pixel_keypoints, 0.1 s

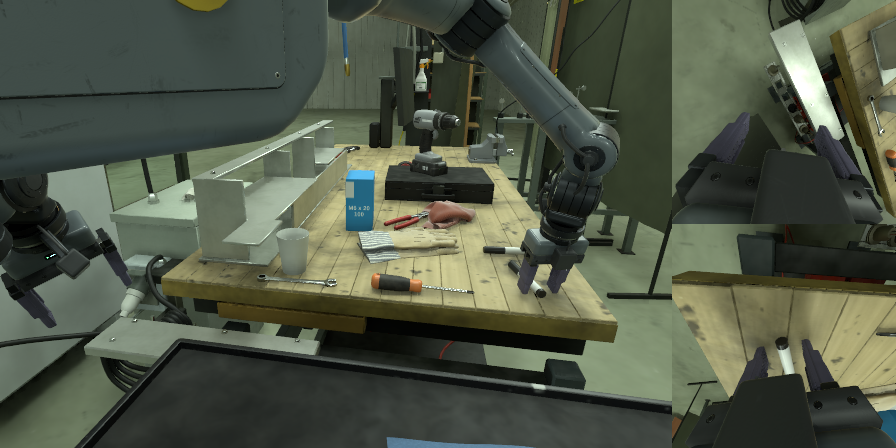R 400 120 807, 0 82 57, -100 2 -4, 50. L -354 100 580, 1 71 71, 75 -47 46, 94. Base. Camera 412, -1 -94 -34

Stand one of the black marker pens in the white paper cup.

R719517502707590501693591503 L207517500 B500500500
